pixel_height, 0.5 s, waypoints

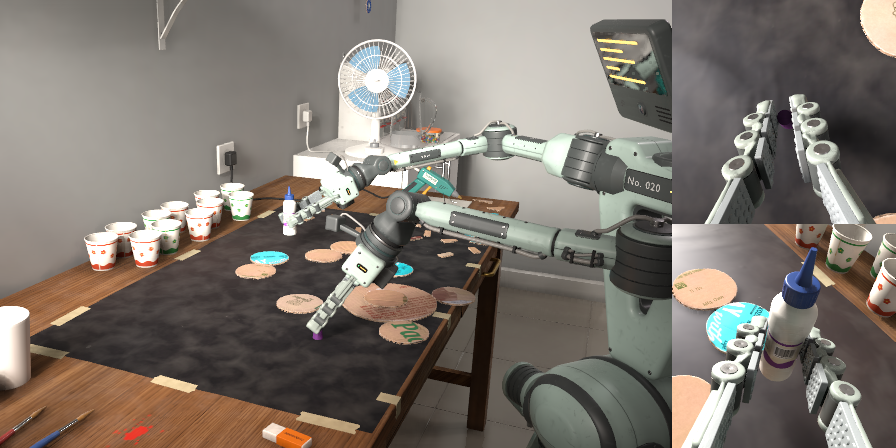R -92 432 1487, -80 43 -42, -46 1 89, 28. L -15 471 1027, -54 83 15, 26 0 96, 13. Camera 508, 1 29 96, 100 -2 0

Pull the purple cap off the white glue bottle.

R281217054500517500490 L319318037500500500497
